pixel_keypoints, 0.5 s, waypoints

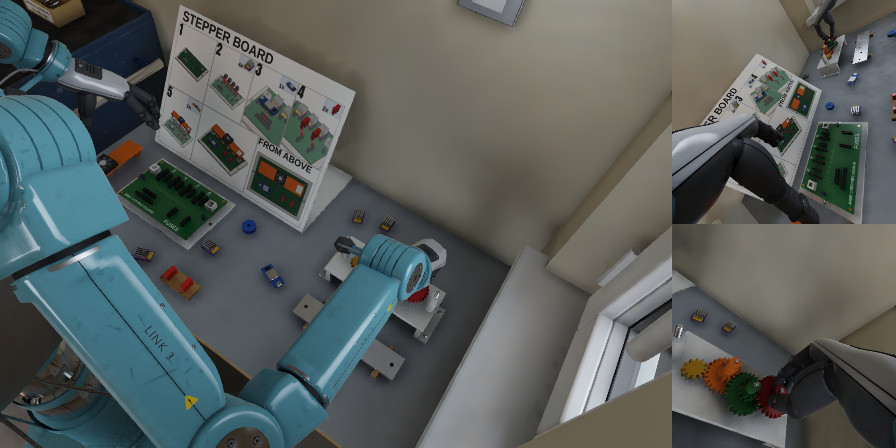R 133 98 789, -2 56 83, 75 -54 39, 10, tips 15 33 124, 21 57 125, 4 59 125. L -389 -174 835, -7 58 81, -95 22 -24, 96, tips 15 12 123, 21 -106 124, 4 -106 125. Base. Camera 786, 7 -58 -81

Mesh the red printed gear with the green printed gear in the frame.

R588531506572590508579580502t502514495i499488495m501495497 L262271500 B500500500
